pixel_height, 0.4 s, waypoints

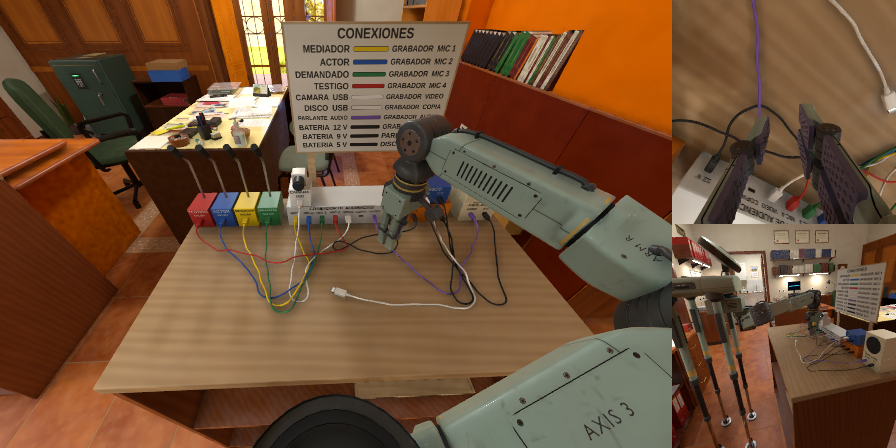R 135 406 419, -6 100 6, -78 -1 -63, 28. Base. Head 0 41. Camera 505, 0 66 75, 100 0 0

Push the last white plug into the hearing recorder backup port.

R356270070503453503500 B500500500
